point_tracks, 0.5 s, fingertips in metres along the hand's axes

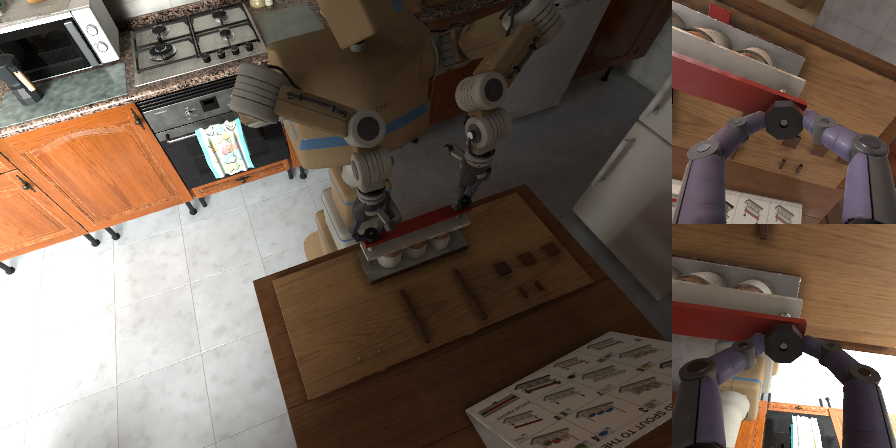R 86 23 916, 7 57 82, -89 40 -20, 27, tips 0 -22 145, 0 21 146. L 325 -61 952, 8 57 82, 71 -61 35, 27, tips 0 22 145, 0 -21 146. Base. Camera 963, -7 -57 -82
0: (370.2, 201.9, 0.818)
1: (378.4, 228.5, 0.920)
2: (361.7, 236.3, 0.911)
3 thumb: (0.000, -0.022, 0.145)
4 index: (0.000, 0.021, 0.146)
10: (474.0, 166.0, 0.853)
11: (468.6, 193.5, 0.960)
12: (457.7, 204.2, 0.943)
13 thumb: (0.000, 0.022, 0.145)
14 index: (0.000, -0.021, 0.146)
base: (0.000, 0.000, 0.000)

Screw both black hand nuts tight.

0: (370.8, 201.9, 0.817)
1: (376.1, 235.1, 0.909)
2: (364.6, 229.6, 0.920)
3 thumb: (0.000, 0.002, 0.134)
4 index: (0.000, -0.014, 0.129)
10: (474.4, 166.0, 0.852)
11: (470.0, 199.8, 0.948)
12: (456.9, 197.8, 0.954)
13 thumb: (0.000, -0.003, 0.134)
14 index: (0.000, 0.013, 0.128)
